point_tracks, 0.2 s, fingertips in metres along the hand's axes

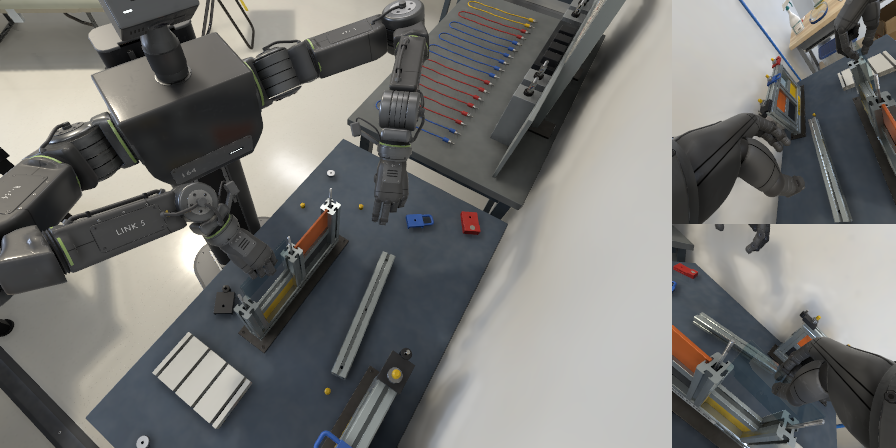R -150 83 735, 3 50 87, 86 43 -28, 2, tips 13 34 104, 17 50 105, 3 48 104, -8 34 56, -18 33 50. L 91 -35 748, -3 51 86, 8 -85 51, 42, tips 13 -12 105, 20 -66 105, 5 -67 105, -9 -34 55, -18 -33 50. Base. Camera 965, 2 -51 -86
0: (248.6, 236.1, 0.631)
1: (258.5, 260.7, 0.738)
2: (267.1, 265.5, 0.732)
3 thumb: (0.013, 0.034, 0.104)
4 index: (0.017, 0.050, 0.105)
5 middle: (0.003, 0.048, 0.104)
6 ring: (-0.008, 0.034, 0.056)
7 little: (-0.018, 0.033, 0.050)
10: (386.8, 170.0, 0.645)
11: (378.2, 194.5, 0.764)
12: (377.8, 218.9, 0.732)
13 thumb: (0.013, -0.012, 0.105)
14 index: (0.020, -0.066, 0.105)
15 middle: (0.005, -0.067, 0.105)
16 ring: (-0.009, -0.034, 0.055)
17 little: (-0.018, -0.033, 0.050)
base: (0.000, 0.000, 0.000)

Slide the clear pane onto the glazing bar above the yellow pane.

0: (244.0, 238.9, 0.632)
1: (257.8, 262.4, 0.739)
2: (265.7, 266.3, 0.734)
3 thumb: (0.013, 0.041, 0.101)
4 index: (0.017, 0.047, 0.104)
5 middle: (0.003, 0.045, 0.102)
10: (386.1, 170.2, 0.644)
11: (377.8, 194.5, 0.763)
12: (377.3, 219.2, 0.731)
15 middle: (0.005, -0.068, 0.105)
